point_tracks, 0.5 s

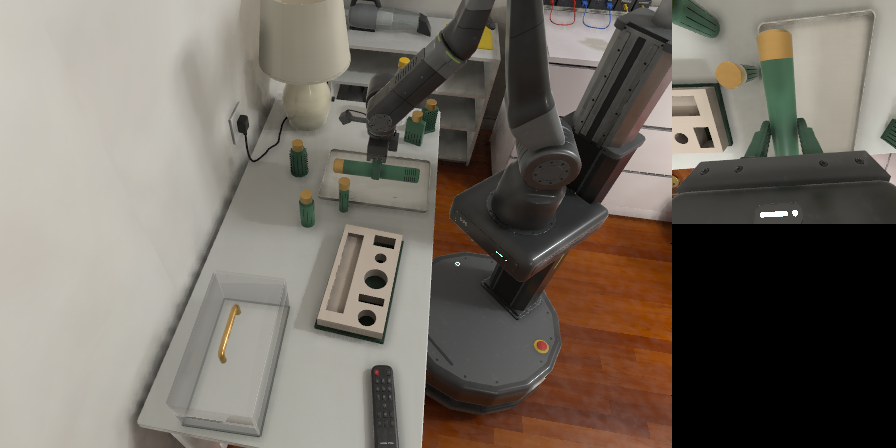R 105 -142 1198, -1 64 77, 19 -76 63, 37. Base. Camera 945, 1 -64 -77
0: (379.5, 130.9, 1.106)
1: (374.3, 175.5, 1.180)
2: (377.3, 160.3, 1.216)
base: (0.000, 0.000, 0.000)

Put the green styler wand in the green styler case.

0: (378.4, 120.5, 1.044)
1: (374.9, 163.1, 1.130)
2: (374.5, 157.4, 1.143)
